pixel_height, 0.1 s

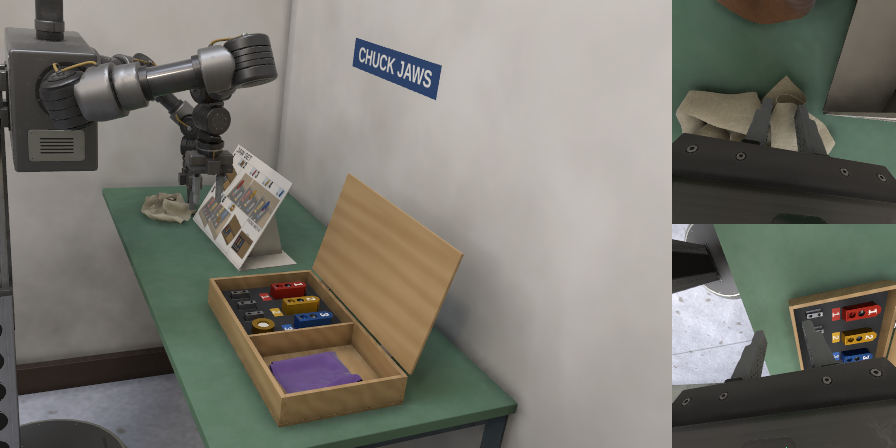R -259 597 1659, 0 100 0, 90 0 44, 45. L -409 843 2264, 0 100 1, 39 1 -92, 29. Base. Camera 880, 4 35 93, 99 -12 0

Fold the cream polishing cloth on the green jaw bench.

L190203037500500500497 B500500500
